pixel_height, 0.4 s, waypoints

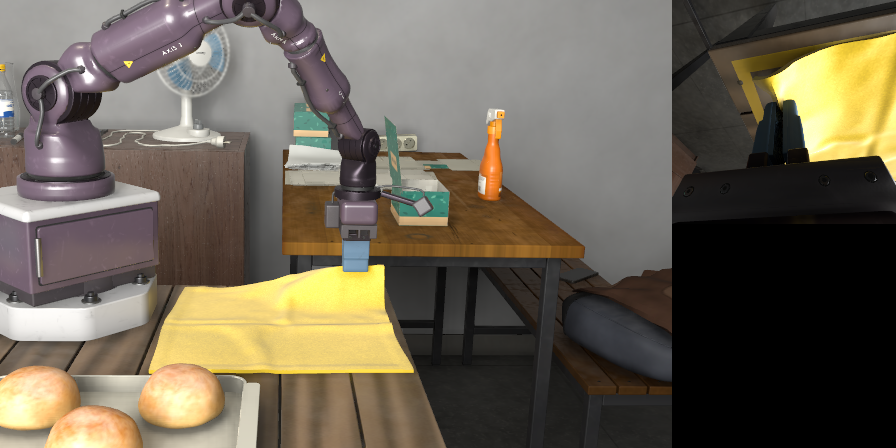R 40 356 1220, 0 100 0, 6 0 -100, 4. Camera 417, 1 24 97, 100 -3 0

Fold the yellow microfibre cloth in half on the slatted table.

R360235118500500500499
